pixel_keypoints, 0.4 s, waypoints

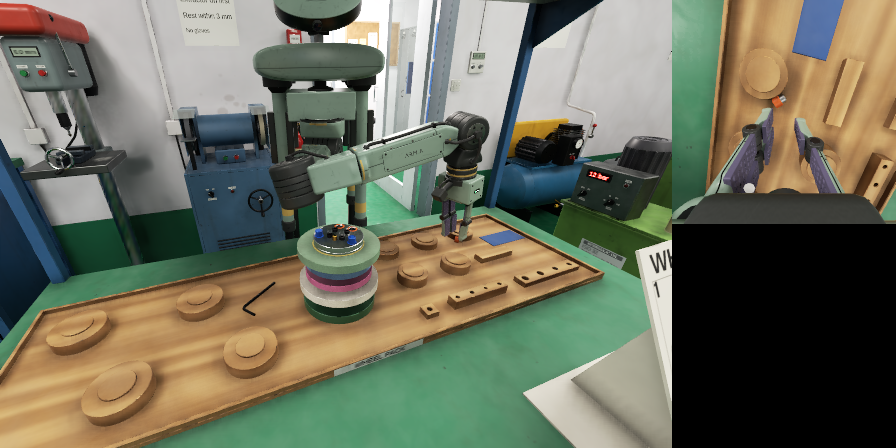R 298 14 754, 13 85 52, 57 37 -74, 27. Base. Camera 418, -1 -89 -45

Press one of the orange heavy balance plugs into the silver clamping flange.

R618436534613496525620509517 B500500500
